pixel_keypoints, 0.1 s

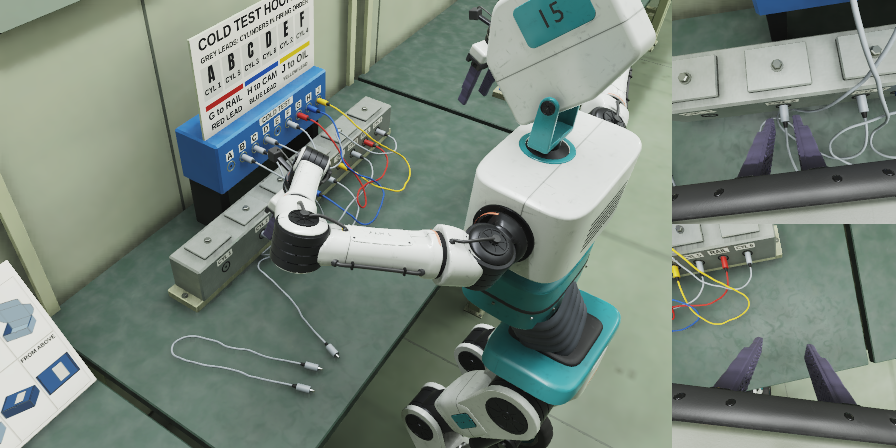R 356 -336 1612, -16 57 81, 81 -39 44, 64. L -144 11 1451, -37 50 78, 55 -57 62, 27. Base. Camera 1103, 1 -73 -68

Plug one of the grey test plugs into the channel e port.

R652251500623314499648297501 L463460477450494477440513475 B500500500
